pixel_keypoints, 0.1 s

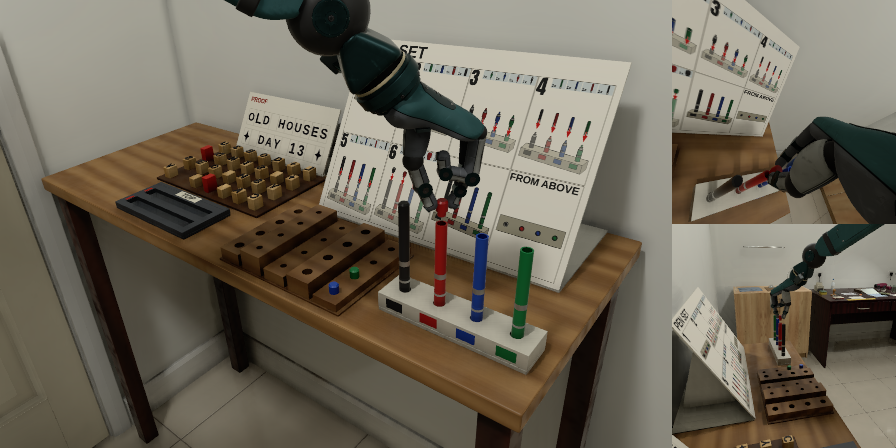R 118 -28 624, 7 87 49, 99 -10 5, 2, tips 15 34 124, 16 58 126, 6 44 66. Camera 1257, -7 -87 -48

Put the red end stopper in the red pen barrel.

R607307505597468504612465504t501507498i501493498m500500500
